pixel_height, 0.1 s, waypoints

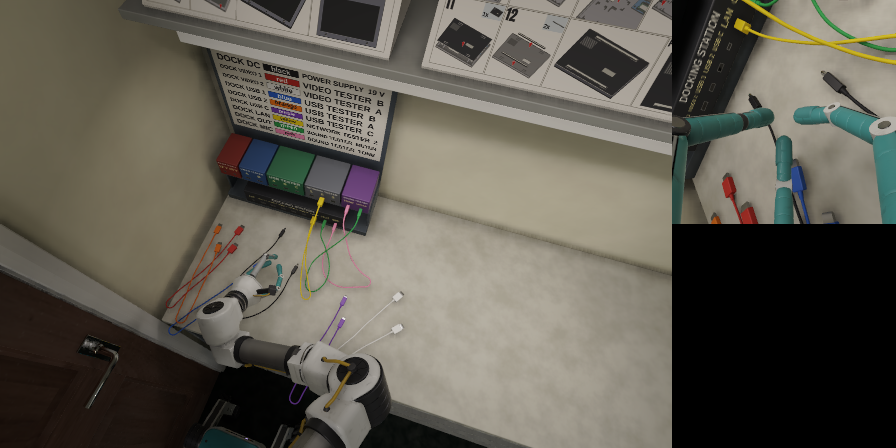R -173 1037 417, 29 62 73, -23 79 -57, 20, tips 0 -17 199, 15 8 200, -14 8 200. Base. Camera 1097, 1 88 47, 100 -1 0

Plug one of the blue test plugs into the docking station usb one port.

R266254060500506500500t500500501i500500500m500500500 B500500500
